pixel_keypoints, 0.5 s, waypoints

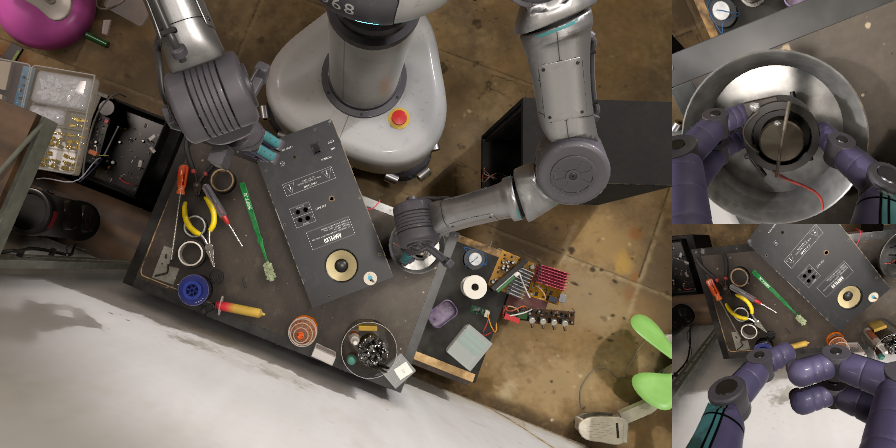R -100 -89 620, 0 8 100, 93 36 -3, 0, tips 0 0 96, 8 7 72, -8 7 72. L 148 47 960, 18 27 95, -72 69 -6, 30, tips 0 20 96, 8 -21 97, -8 -22 97. Camera 989, 0 -8 -100

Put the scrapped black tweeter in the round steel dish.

Rt500500500i500500500m500500500 L580512507575548506590527505t500487496i500512497m500511498
